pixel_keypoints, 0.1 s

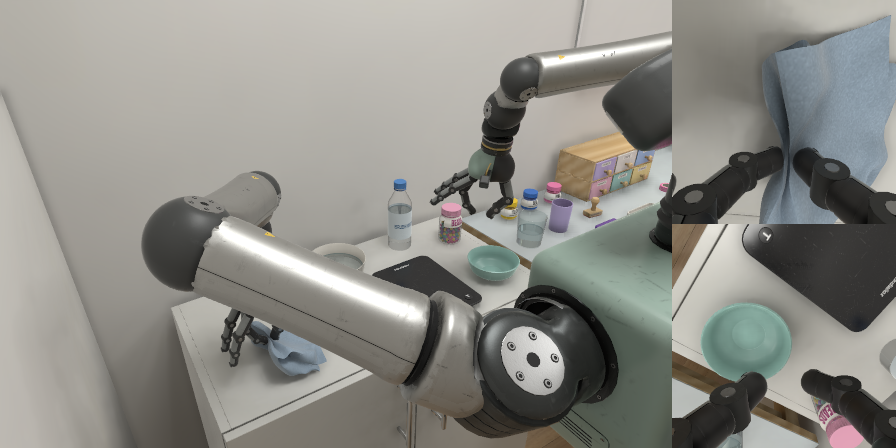R 320 -32 1082, -1 81 59, -94 -21 27, 21, tips 0 -20 145, 23 102 129, 0 19 146, -23 102 129. L -133 216 951, 6 87 49, 86 -30 42, 3, tips 0 15 145, 23 -78 145, 0 -6 146, -23 -78 145. Camera 1510, -5 -87 -49

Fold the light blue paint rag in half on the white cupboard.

R654405500651480501635475499t500500500i500500500m500499500r500500500 L410608497424678496415685499t500492497i500500500m500513494r500500500
